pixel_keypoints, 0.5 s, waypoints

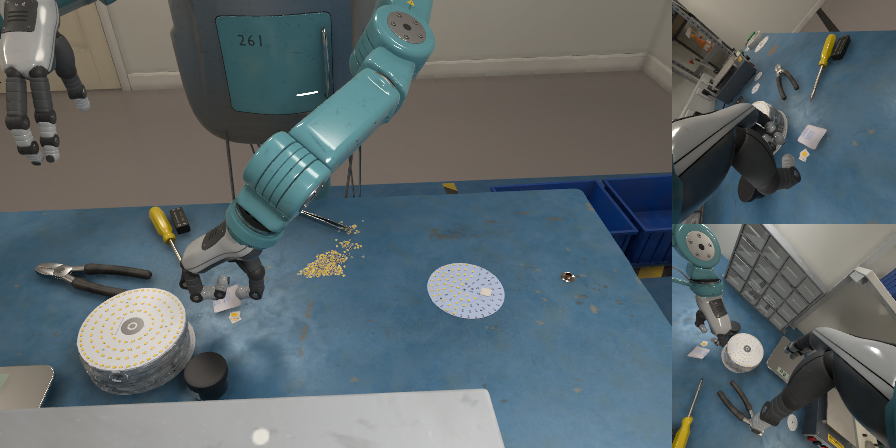R -316 -115 605, 3 77 64, 3 64 -77, 96, tips 15 -12 123, 21 106 124, 4 106 125. L -137 99 669, 8 79 61, 100 -5 -8, 10, tips 17 -29 107, 18 -64 108, 6 -44 74. Camera 540, -3 -77 -64

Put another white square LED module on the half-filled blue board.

R188195500 L379538550410638545386638545t500500500i500500500m500500500
